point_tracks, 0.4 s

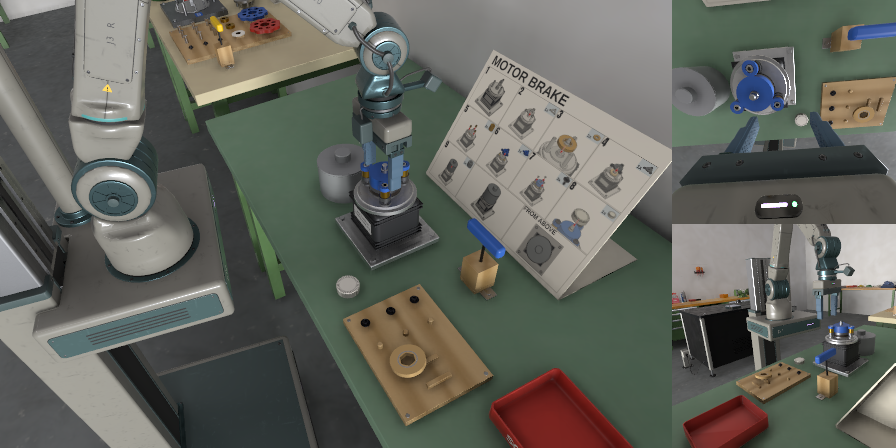R 79 -94 844, 8 72 69, 44 60 -67, 74. Base. Camera 737, -8 -71 -70
0: (379.9, 107.6, 0.761)
1: (367.7, 154.9, 0.876)
2: (395.1, 183.5, 0.813)
base: (0.000, 0.000, 0.000)

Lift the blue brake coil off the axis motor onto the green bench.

0: (385.5, 100.8, 0.815)
1: (373.3, 146.1, 0.930)
2: (399.5, 172.4, 0.867)
